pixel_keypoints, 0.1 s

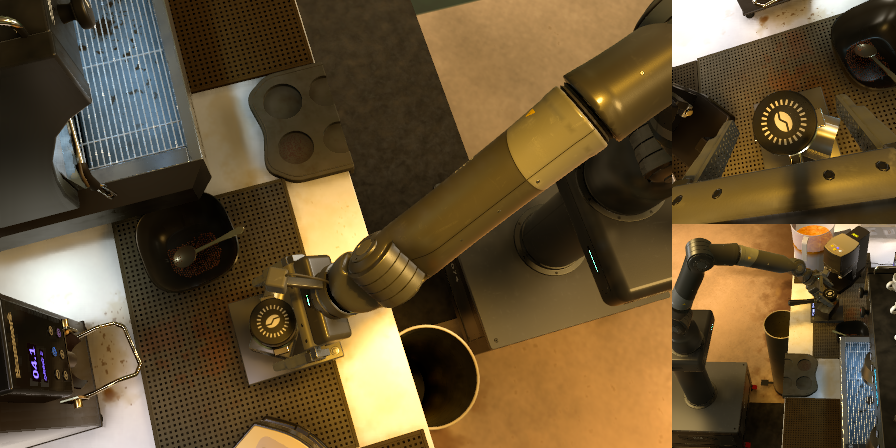R -87 136 886, -66 38 65, -27 -93 26, 110. Camera 1031, 2 -28 -96

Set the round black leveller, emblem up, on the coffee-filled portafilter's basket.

R498600485
